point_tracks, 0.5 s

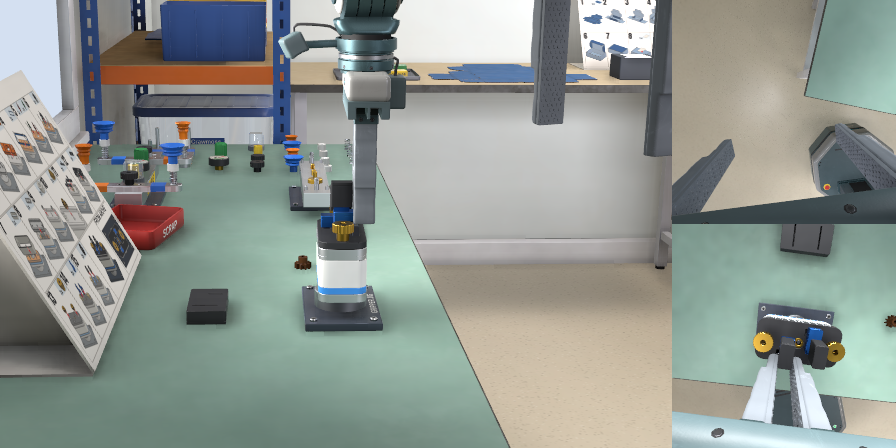R 32 -16 1269, -1 97 26, -3 -26 97, 16. L 199 -76 812, -1 97 26, -40 -24 89, 128. Base. Camera 439, 1 -97 -26
0: (364.2, 108.1, 1.239)
1: (363.5, 213.4, 1.252)
2: (361.8, 205.9, 1.287)
10: (612.1, -42.9, 0.781)
11: (544.2, 107.3, 0.877)
12: (666.2, 138.5, 0.746)
base: (0.000, 0.000, 0.000)

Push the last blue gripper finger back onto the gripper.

0: (364.6, 114.4, 1.241)
1: (363.7, 218.9, 1.257)
2: (362.2, 212.5, 1.286)
10: (612.0, -42.8, 0.781)
11: (544.1, 107.5, 0.877)
12: (666.0, 138.5, 0.746)
